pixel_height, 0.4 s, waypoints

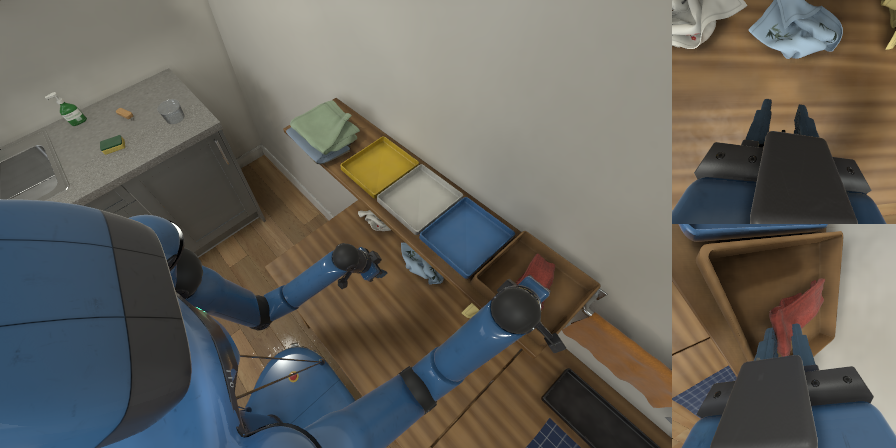R 367 753 267, 49 77 40, 60 -63 48, 24. L 55 1013 464, 44 87 23, 45 0 -89, 35. Base. Camera 1138, -7 84 54, 100 9 0

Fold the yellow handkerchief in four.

R526295435520505485500 L378268125 B500500500
